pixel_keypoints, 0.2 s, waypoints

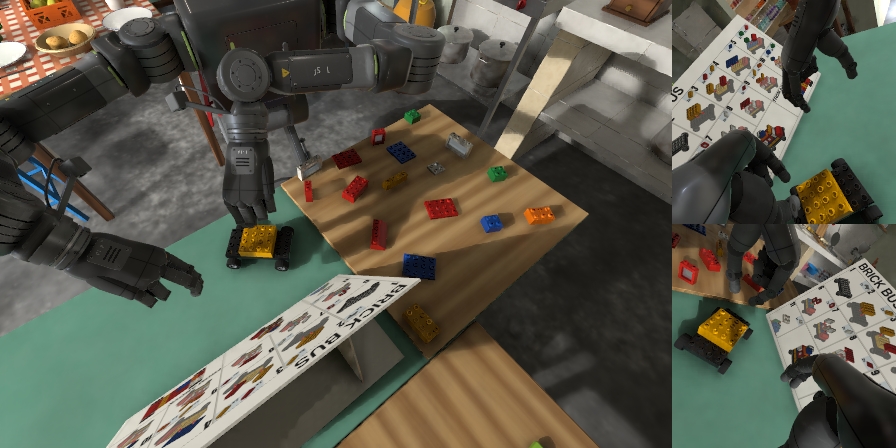R -277 95 515, 1 55 84, 99 10 -7, 83, tips 15 -2 124, 24 96 126, 6 96 125, -10 40 66, -21 39 60. L -150 -16 558, 1 55 84, 2 -84 55, 7, tips 15 -31 124, 15 -63 125, 6 -43 74, -10 -40 66, -22 -39 60. Base. Camera 592, -1 -55 -84

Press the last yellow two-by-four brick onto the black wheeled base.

R291530500301578500363589500t500500500i500500500m500499500r500500500l500500500 L397412501417473504415494498t500500500i500500500m500500500r500500500l500500500 B502481524
